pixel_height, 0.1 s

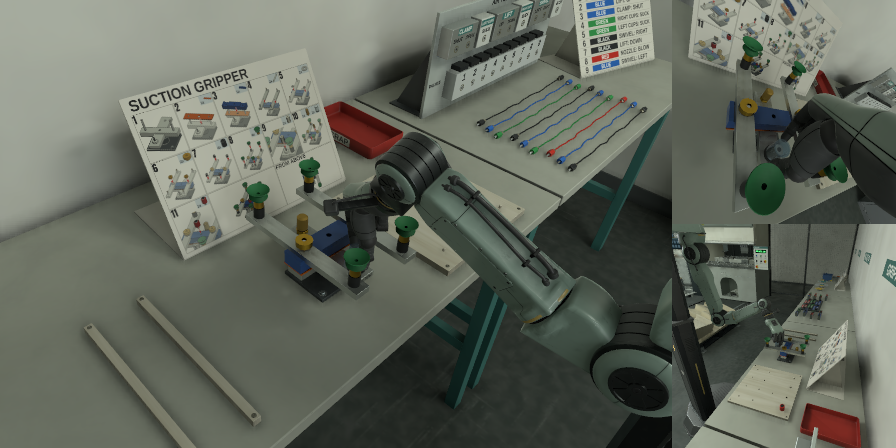R 73 581 663, 2 100 -2, -21 3 98, 20, tips 20 28 149, 20 84 151, 9 52 82, -13 50 71. Base. Camera 669, 4 62 78, 100 -6 0

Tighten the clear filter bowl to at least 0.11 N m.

R358248089491490494498t500500500i500500500m499499504r500499506 B500500500
